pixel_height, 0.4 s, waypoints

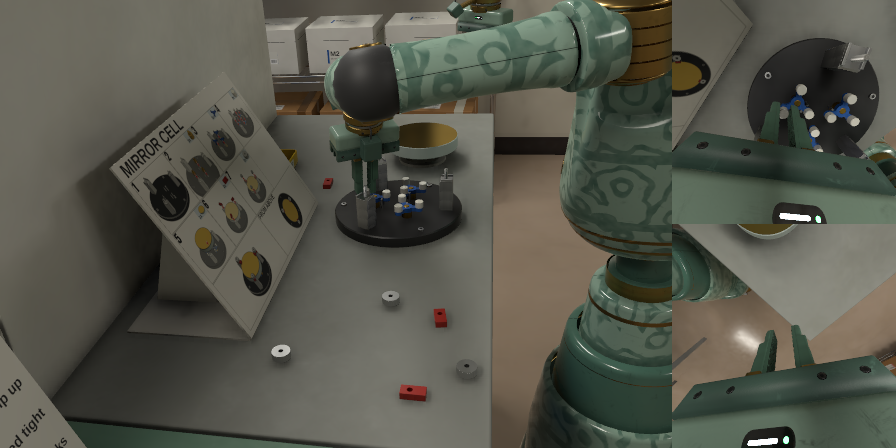R 293 429 1481, 0 100 0, -71 0 71, 22. L 10 519 1093, -4 99 14, 96 0 28, 13. Base. Camera 587, -4 48 88, 100 8 0

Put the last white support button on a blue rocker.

R483064159 L365191057500500500487 B500500500
